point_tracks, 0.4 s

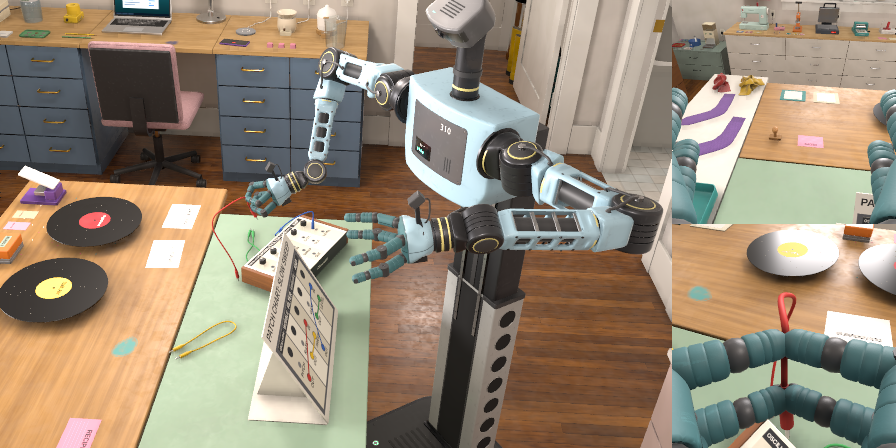R -257 -52 2147, -90 44 -1, -27 -53 81, 0, tips 19 -5 109, 19 7 109, -19 6 109, -19 -5 108. L 34 39 1310, -99 14 2, -6 -55 84, 112, tips 19 66 131, 19 -66 131, -19 -66 131, -19 66 131. Base. Camera 1374, 2 -84 -54
0: (282.7, 186.2, 2.148)
1: (245.3, 206.4, 2.139)
2: (244.1, 202.8, 2.155)
3: (0.019, -0.005, 0.109)
4: (0.019, 0.007, 0.109)
5: (-0.019, 0.006, 0.109)
6: (-0.019, -0.005, 0.108)
10: (423.1, 236.1, 1.307)
11: (351.7, 224.8, 1.365)
12: (357.6, 268.2, 1.255)
13: (0.019, 0.066, 0.131)
14: (0.019, -0.066, 0.131)
15: (-0.019, -0.066, 0.131)
16: (-0.019, 0.066, 0.131)
base: (0.000, 0.000, 0.000)

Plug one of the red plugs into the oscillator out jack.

0: (293.4, 207.0, 2.165)
1: (254.0, 222.1, 2.152)
2: (253.1, 218.4, 2.168)
3: (0.019, 0.004, 0.102)
4: (0.019, -0.007, 0.098)
5: (-0.019, -0.007, 0.099)
6: (-0.019, 0.007, 0.099)
10: (423.1, 236.1, 1.308)
11: (351.7, 224.7, 1.365)
12: (357.6, 268.2, 1.255)
